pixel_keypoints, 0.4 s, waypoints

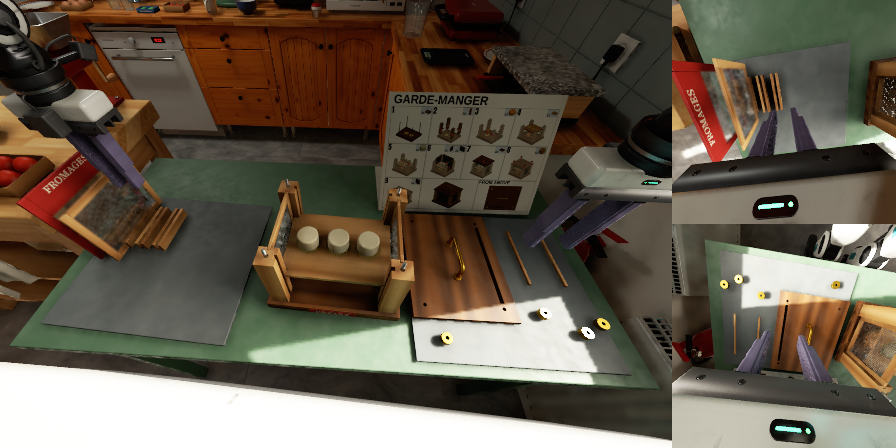R 362 25 421, -1 60 80, -100 -5 3, 50. L -414 -88 496, 1 61 79, 99 8 -7, 26. Base. Head 6 53. Camera 548, 0 -61 -80

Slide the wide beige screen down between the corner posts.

R775444500 L196347557264428547241425547 E500500
